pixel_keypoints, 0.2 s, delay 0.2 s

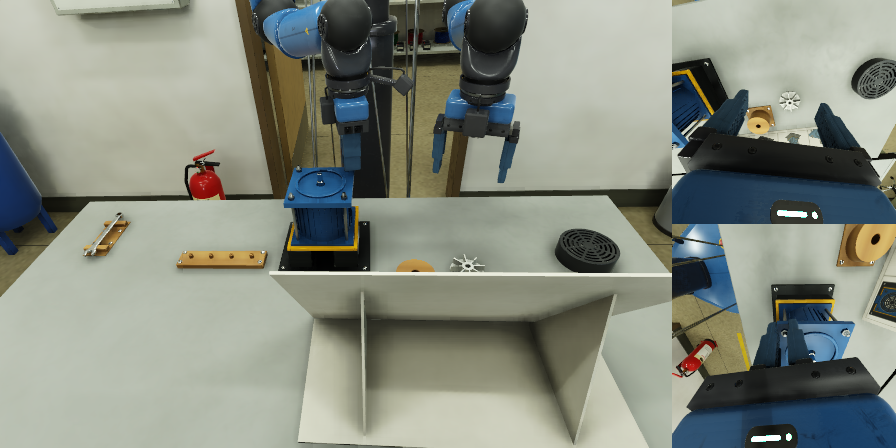R 27 -114 703, 6 78 63, 11 62 -78, 15. L 223 -94 661, 6 78 63, 92 20 -33, 94. Camera 525, -6 -78 -63

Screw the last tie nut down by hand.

R510302503509395501519406505
